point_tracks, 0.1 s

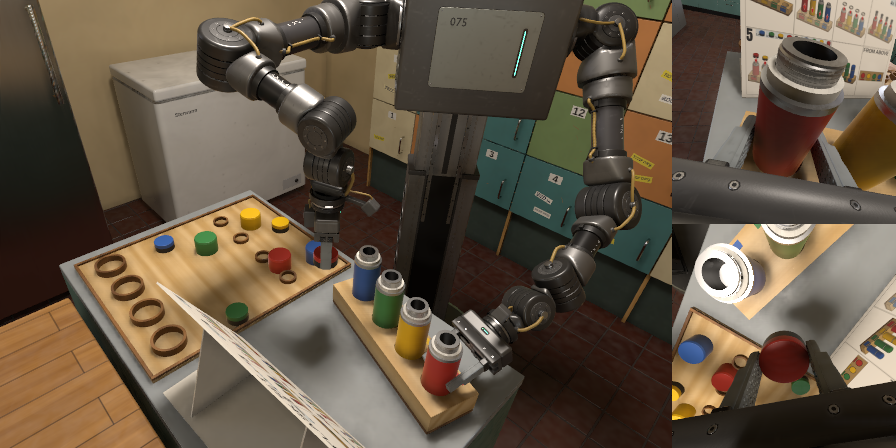R -20 63 938, -4 82 57, -1 57 -82, 50. L 194 270 842, -84 53 -15, -46 -52 72, 60. Base. Camera 1550, 3 -82 -57
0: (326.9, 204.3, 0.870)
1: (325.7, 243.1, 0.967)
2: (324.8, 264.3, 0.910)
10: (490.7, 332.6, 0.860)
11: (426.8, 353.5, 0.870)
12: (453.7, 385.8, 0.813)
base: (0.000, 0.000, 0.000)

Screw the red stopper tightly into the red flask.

0: (350.3, 211.6, 0.830)
1: (345.8, 252.8, 0.923)
2: (349.1, 272.3, 0.874)
10: (490.6, 332.5, 0.860)
11: (428.3, 355.4, 0.867)
12: (451.9, 383.7, 0.817)
